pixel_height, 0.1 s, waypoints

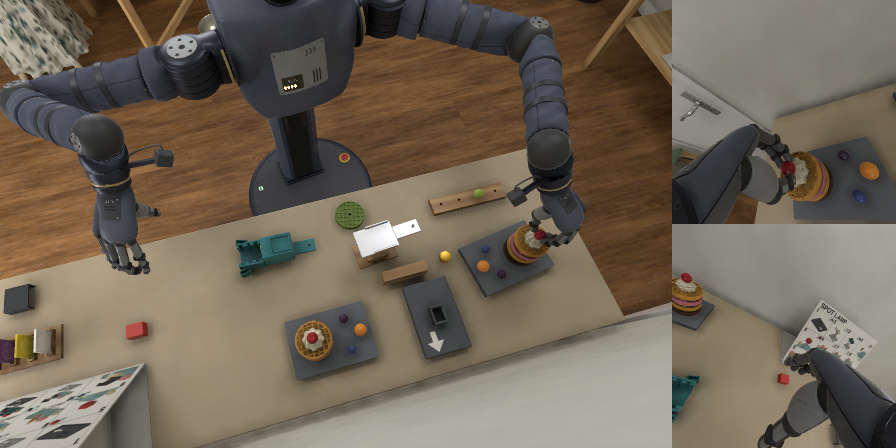R -379 708 259, 0 100 0, -5 0 -100, 96, tips 15 -12 123, 21 106 124, 4 106 125, -13 107 122, -28 104 102. L 434 795 302, 0 100 0, -68 0 73, 14, tips 15 -33 124, 24 -63 125, 6 -61 125, -10 -43 56, -22 -42 51. Camera 932, -2 92 38, 100 2 0

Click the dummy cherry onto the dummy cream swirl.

R148239224500498500500t500500500 L541231141501500500487t501496499i499504499m500501500r500501500l501500500
